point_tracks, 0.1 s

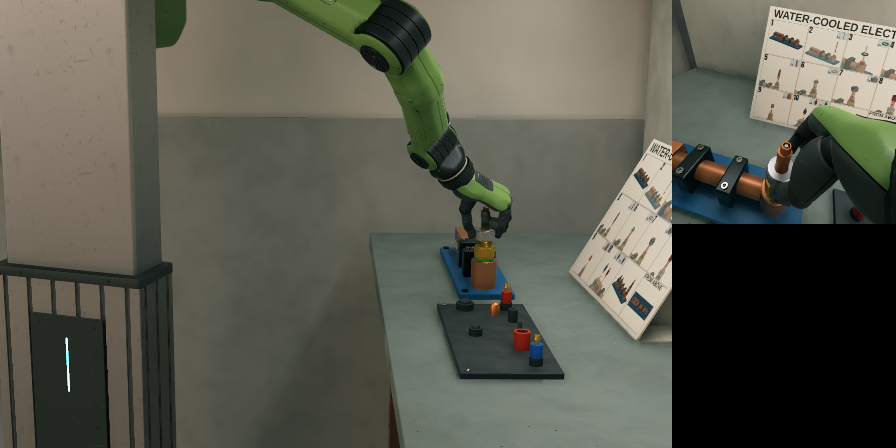R 269 14 2019, 1 80 60, 100 1 -3, 18, tips 14 24 124, 16 69 125, 7 43 71, -10 41 63. Base. Camera 560, 1 -98 -22
0: (489.4, 175.5, 1.947)
1: (474.0, 230.4, 2.019)
2: (494.9, 230.6, 2.018)
3: (0.014, 0.024, 0.124)
4: (0.016, 0.069, 0.125)
5: (0.007, 0.043, 0.071)
6: (-0.010, 0.041, 0.063)
base: (0.000, 0.000, 0.000)

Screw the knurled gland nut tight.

0: (474.8, 176.5, 1.948)
1: (478.0, 229.9, 2.023)
2: (490.1, 231.2, 2.013)
3: (0.017, 0.036, 0.122)
4: (0.017, 0.060, 0.123)
5: (0.007, 0.043, 0.068)
6: (-0.010, 0.041, 0.060)
base: (0.000, 0.000, -0.001)
